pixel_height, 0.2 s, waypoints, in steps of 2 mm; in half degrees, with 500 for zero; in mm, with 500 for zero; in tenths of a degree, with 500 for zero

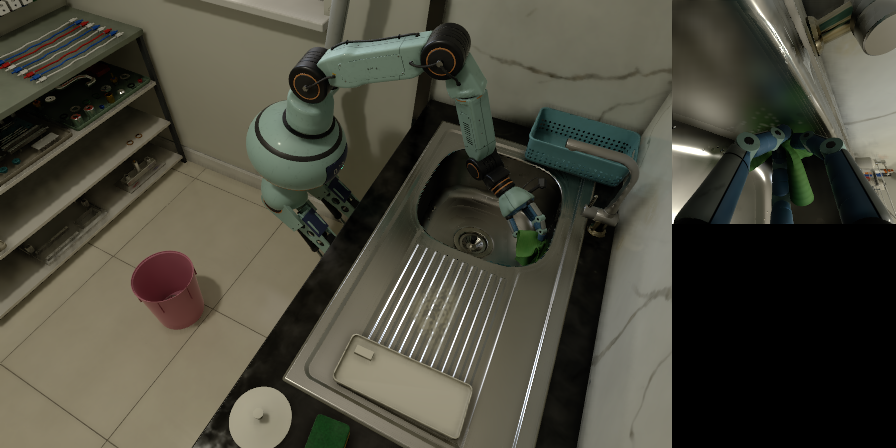R 545 927 728, 53 31 -79, -59 -53 -61, 7, tips 0 1 146, -3 17 143, -16 3 140. Base. Camera 1714, -1 77 64, 100 1 0

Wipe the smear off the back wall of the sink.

R544231390497498500508t500522484i484472481m516497493 B500500500
